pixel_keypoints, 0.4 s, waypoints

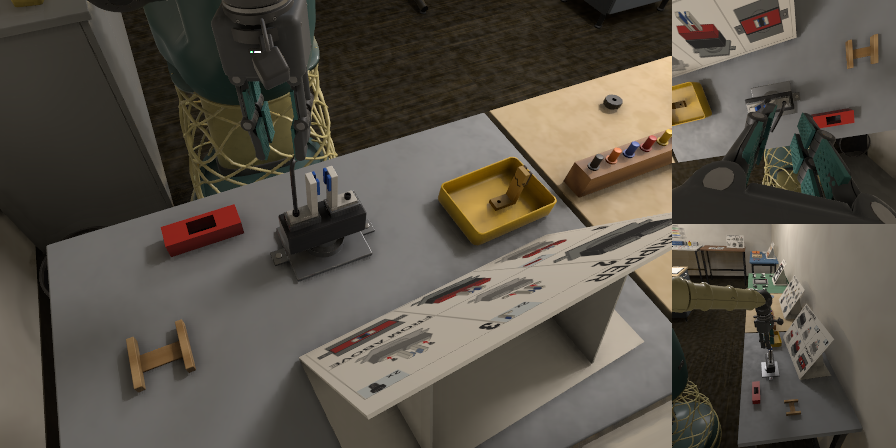R -61 -103 534, 6 65 76, -99 -3 10, 31. Camera 601, 0 -58 -81

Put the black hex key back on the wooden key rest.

R383214538445359511406380493
